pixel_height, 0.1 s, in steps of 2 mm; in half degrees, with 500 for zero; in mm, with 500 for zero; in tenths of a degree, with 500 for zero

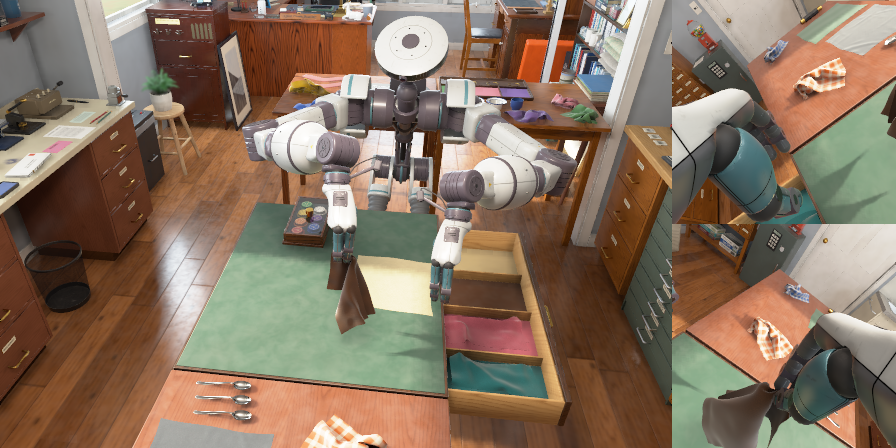R 19 766 1037, -1 100 -3, -3 -3 -100, 0, tips 21 52 152, 28 70 154, 7 66 153. L 256 845 1007, -1 100 -4, 24 4 97, 50, tips 21 -23 153, 30 -93 155, 6 -93 155. Base. Camera 1849, 0 55 84, 100 0 0

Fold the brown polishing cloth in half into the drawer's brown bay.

R337258534500500500500t505533484i501476489m500491495 L431287499500500500499t500500500i500500500m500501500 B500500500
